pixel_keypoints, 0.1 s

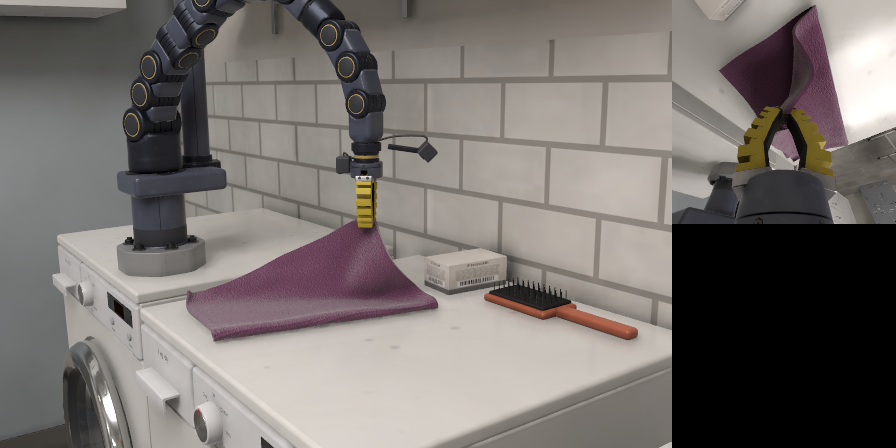R 48 -11 1126, 2 98 21, -20 21 -96, 4. Camera 353, -2 -98 -20

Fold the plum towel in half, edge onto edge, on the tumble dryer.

R533387530536496531533502528
